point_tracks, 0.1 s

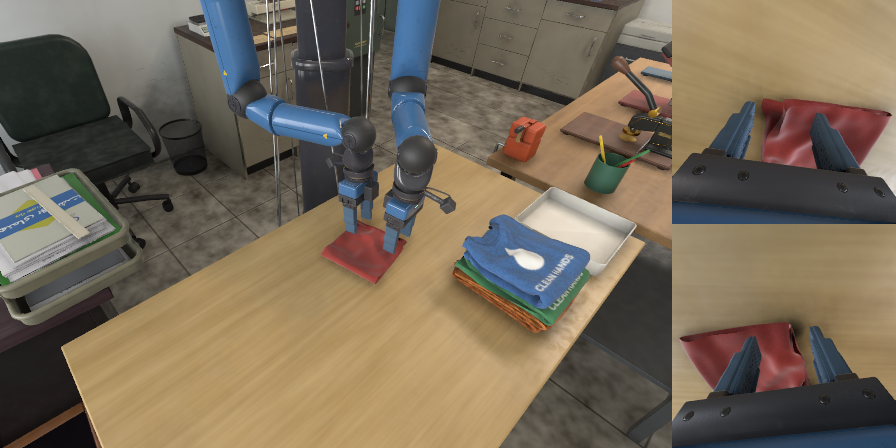R 56 -8 948, 4 81 59, 60 -49 64, 57. L 145 34 902, -6 76 65, -59 49 -64, 65. Base. Camera 650, 0 -75 -66
0: (357.6, 176.7, 0.877)
1: (348.9, 227.3, 0.923)
2: (366.3, 212.2, 0.972)
10: (406.2, 196.0, 0.824)
11: (387.7, 247.0, 0.874)
12: (405.3, 228.3, 0.929)
base: (0.000, 0.000, 0.000)

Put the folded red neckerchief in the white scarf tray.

0: (357.4, 180.4, 0.884)
1: (348.8, 230.5, 0.930)
2: (366.1, 215.3, 0.979)
10: (406.0, 199.9, 0.830)
11: (387.3, 250.1, 0.881)
12: (404.8, 231.2, 0.935)
